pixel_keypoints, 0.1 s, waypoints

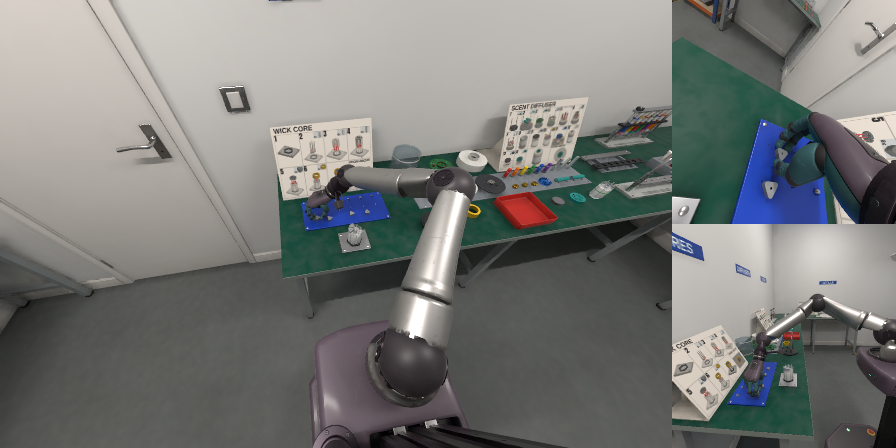R -72 -28 928, 0 62 79, -100 -4 3, 16, tips 15 33 123, 24 63 125, 6 65 125, -10 41 61, -22 41 55. Base. Head -9 52. Camera 1517, 0 -62 -79

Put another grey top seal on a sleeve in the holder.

R480454493485487493478486493t500500500i500499500m500499500r500500500l500500500 B500499501
